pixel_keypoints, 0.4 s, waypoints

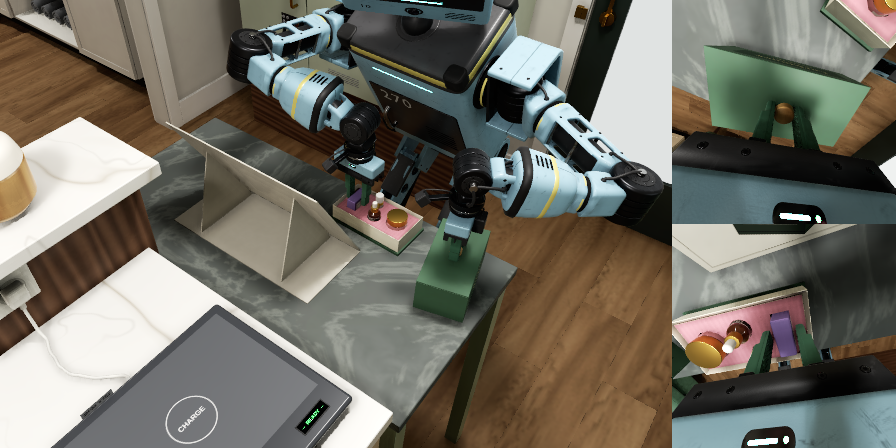R 52 -67 1441, 0 72 70, -77 -44 45, 33. L 251 54 1261, 0 71 70, 39 -65 66, 25. Base. Camera 1022, 0 -71 -70

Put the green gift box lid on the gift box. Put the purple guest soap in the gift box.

R519376490528446489508430491 L627474500620529496616544504 B500500500
